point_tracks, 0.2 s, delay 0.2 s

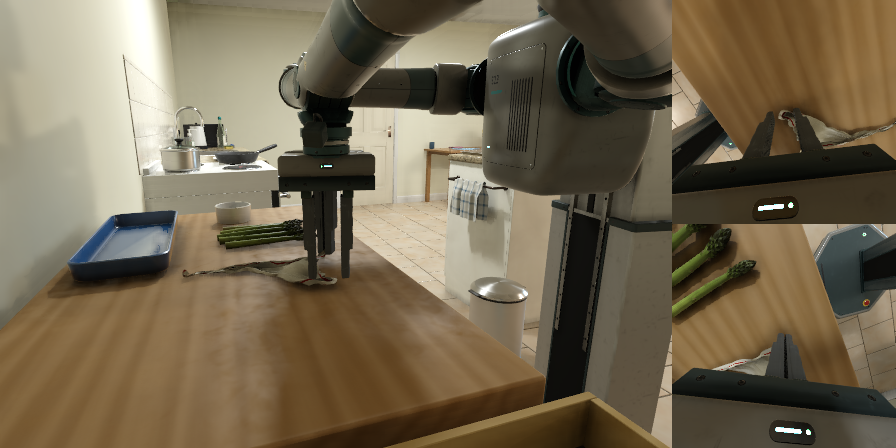R -17 39 701, 2 97 24, 95 6 -30, 2. L -10 65 583, 2 97 25, -100 2 -1, 36. Base. Camera 235, -2 -97 -24
0: (323.6, 177.1, 0.672)
1: (319.5, 244.7, 0.704)
2: (331.3, 245.6, 0.697)
10: (326.2, 186.2, 0.554)
11: (308.9, 267.8, 0.583)
12: (347.1, 266.9, 0.583)
base: (0.000, 0.000, 0.000)

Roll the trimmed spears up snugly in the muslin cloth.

0: (323.7, 177.1, 0.671)
1: (319.2, 244.6, 0.704)
2: (331.6, 245.6, 0.697)
10: (327.4, 194.4, 0.557)
11: (309.6, 275.4, 0.585)
12: (347.7, 274.5, 0.587)
